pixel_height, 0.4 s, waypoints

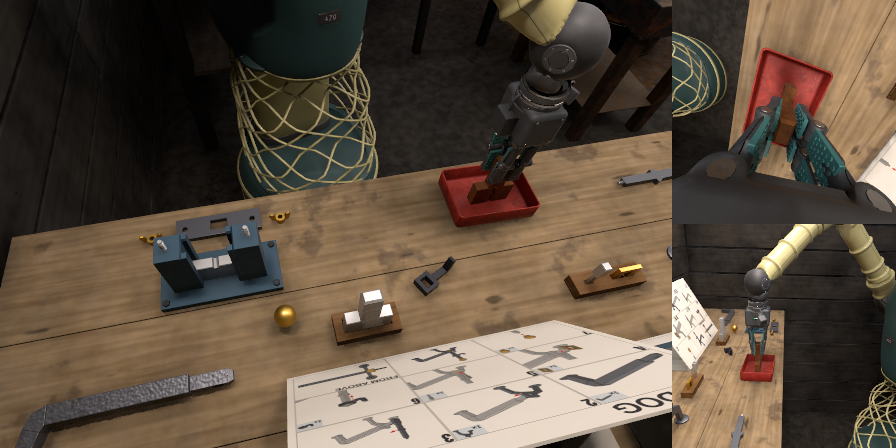R 287 536 464, 0 100 0, 21 0 -98, 18. Base. Camera 629, 1 84 54, 100 -1 0

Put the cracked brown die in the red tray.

R501165093500500500524 B500500500
